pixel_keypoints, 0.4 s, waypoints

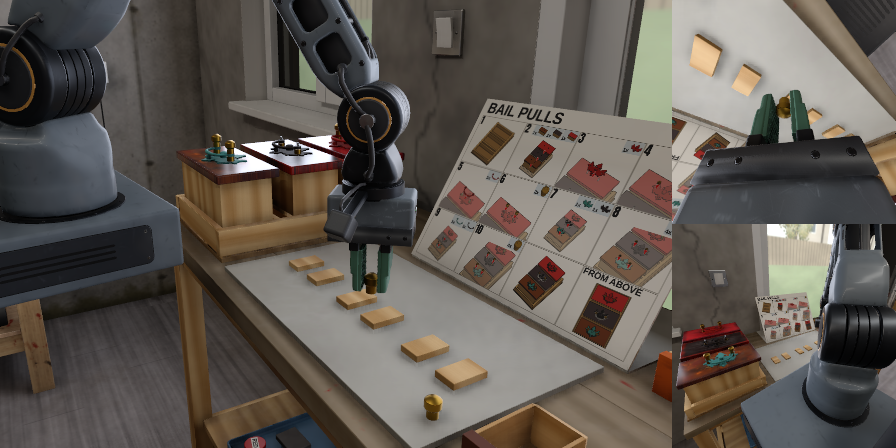R 42 62 675, 0 95 31, -98 -6 19, 17. Base. Camera 376, 0 -95 -32

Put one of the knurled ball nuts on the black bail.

R505352631513486633498488615 B500500500
